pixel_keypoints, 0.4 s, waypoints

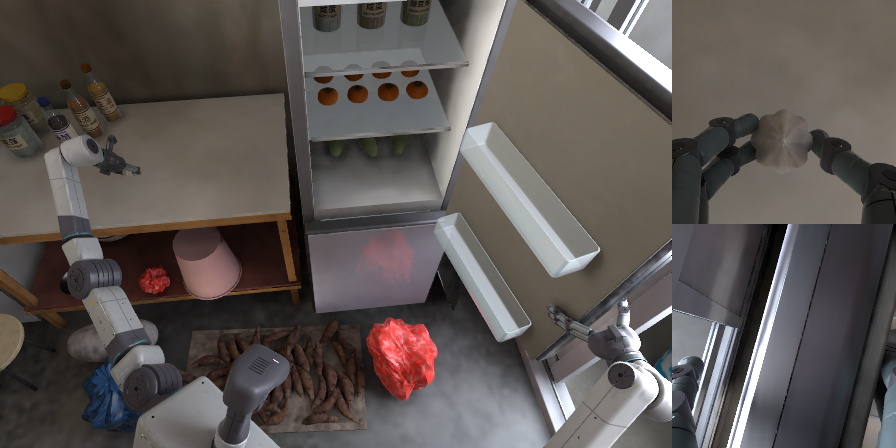R 574 186 985, -3 -55 83, -94 30 17, 126, tips 0 -75 146, 12 74 147, -12 74 147. L -701 -182 1458, 11 12 99, 98 17 -13, 36, tips 0 27 145, 12 -28 147, -12 -24 146. Camera 1167, 0 -58 -81

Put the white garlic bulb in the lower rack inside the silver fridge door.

R777680500t500500500i500500500m500500500 L298394469327418468317412471t500490497i500510498m500505499
